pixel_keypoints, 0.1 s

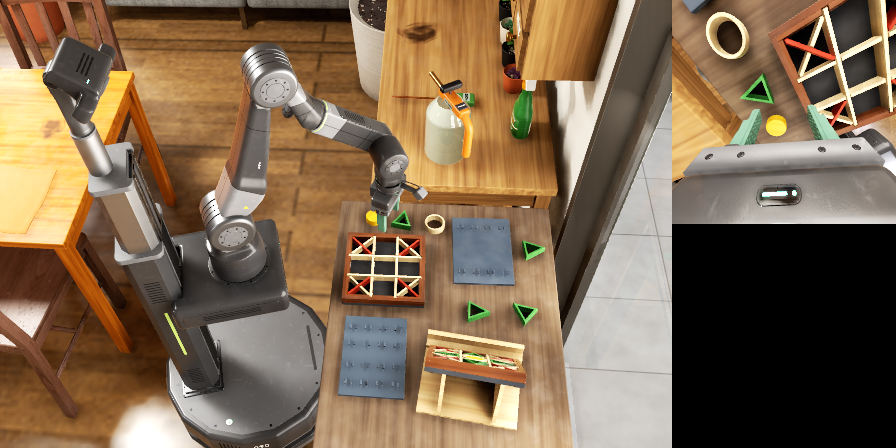R 136 -20 1835, 5 61 79, -46 72 -52, 66. Base. Camera 2343, -6 -60 -79

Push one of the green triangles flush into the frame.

R560433509565460510556497508 B500500500
